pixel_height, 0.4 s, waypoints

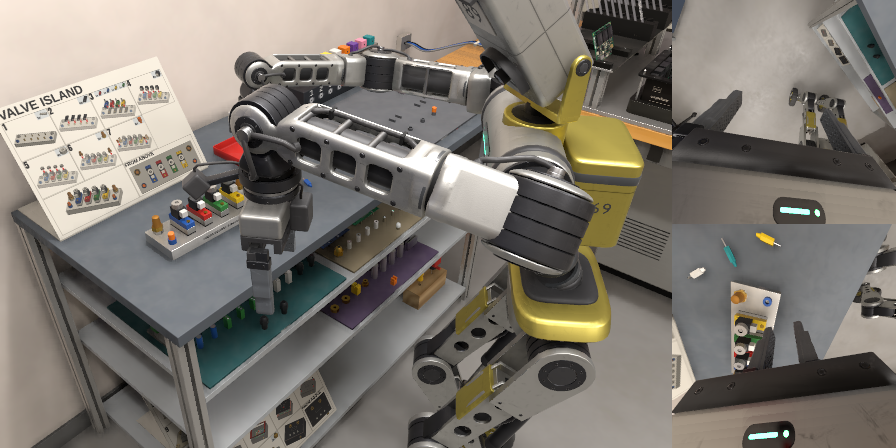R -163 661 1149, 0 100 0, 96 0 -27, 28. L -71 488 574, 0 100 0, 16 0 99, 110. Base. Camera 805, 0 59 81, 100 -1 0

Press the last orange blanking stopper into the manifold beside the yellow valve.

R305141136500534500500 L276270317 B500500500
